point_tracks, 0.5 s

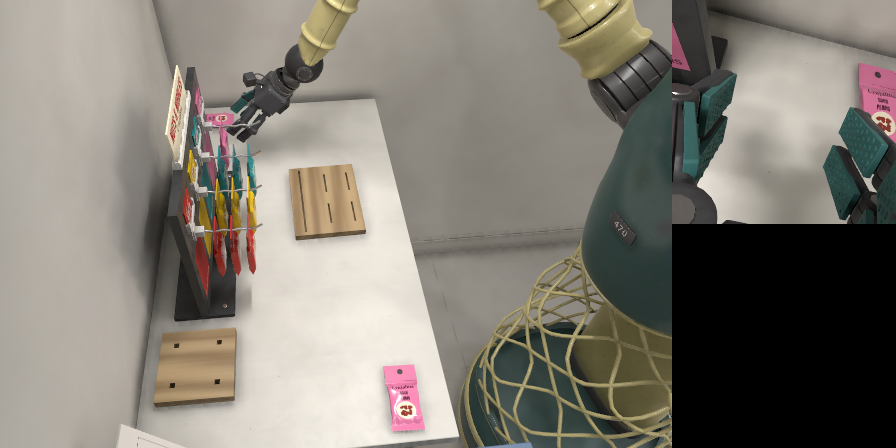R -235 -251 1337, -71 47 52, -2 -76 65, 74. Base. Camera 951, 0 -66 -75
0: (270.9, 91.7, 1.275)
1: (237.1, 133.2, 1.307)
2: (240.9, 108.9, 1.368)
base: (0.000, 0.000, 0.000)

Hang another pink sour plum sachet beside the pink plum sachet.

0: (231.9, 71.3, 1.322)
1: (223.3, 121.6, 1.378)
2: (226.4, 98.6, 1.439)
